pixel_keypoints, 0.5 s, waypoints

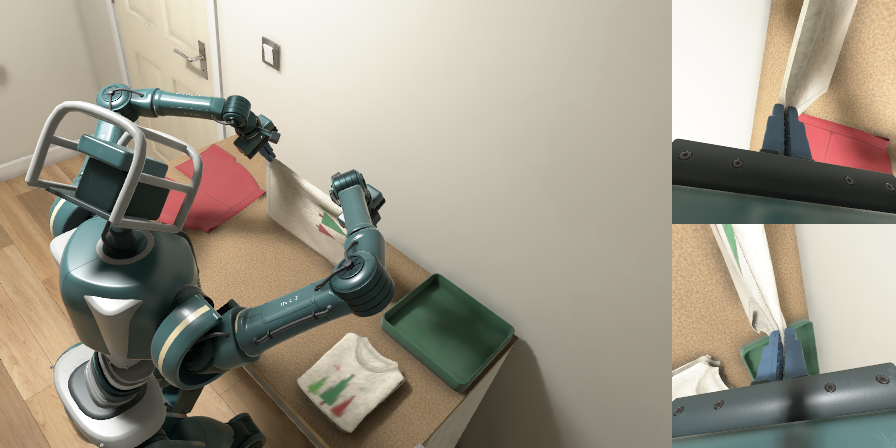R 85 7 1235, 27 41 87, 66 -74 14, 5. L -188 -193 1421, 28 42 86, -66 74 -15, 3. Base. Camera 1097, 9 -73 -67

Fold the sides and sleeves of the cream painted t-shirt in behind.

R505508505512545503521531505 L402393505418431505421426504
